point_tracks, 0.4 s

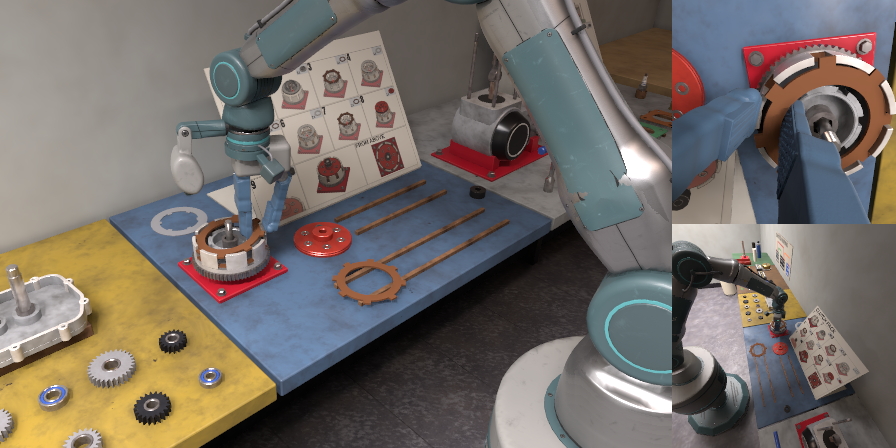R -135 7 962, -5 86 51, -95 12 -29, 20. Base. Camera 584, 1 -85 -52
0: (247.9, 158.3, 0.901)
1: (262.3, 225.6, 0.968)
2: (237.7, 228.8, 0.957)
base: (0.000, 0.000, 0.000)

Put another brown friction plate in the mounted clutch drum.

0: (245.1, 158.8, 0.900)
1: (261.3, 226.0, 0.968)
2: (233.2, 229.5, 0.955)
